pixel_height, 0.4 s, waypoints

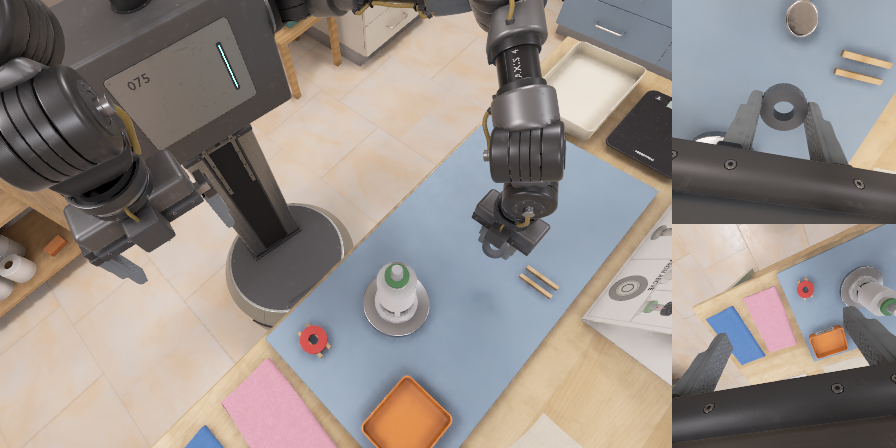R -237 410 195, 0 100 0, 82 0 57, 110. L 216 724 309, 0 100 1, 71 1 -71, 42. Base. Camera 840, -11 88 45, 99 12 0

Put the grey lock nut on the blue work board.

R180244430 L491256050500517500490 B500500500
